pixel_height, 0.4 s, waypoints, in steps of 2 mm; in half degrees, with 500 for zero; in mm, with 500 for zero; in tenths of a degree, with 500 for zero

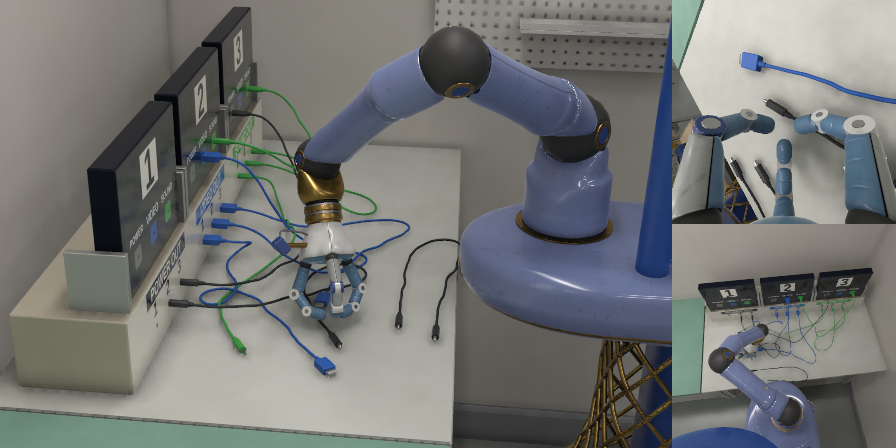R 2 818 1407, 11 84 -53, -16 54 83, 24, tips 0 -20 133, 17 10 132, -17 10 133. Base. Camera 1645, 0 42 91, 100 -1 0

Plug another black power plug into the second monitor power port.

R333328411499484501500t500500500i500501500m500500500 B500500500
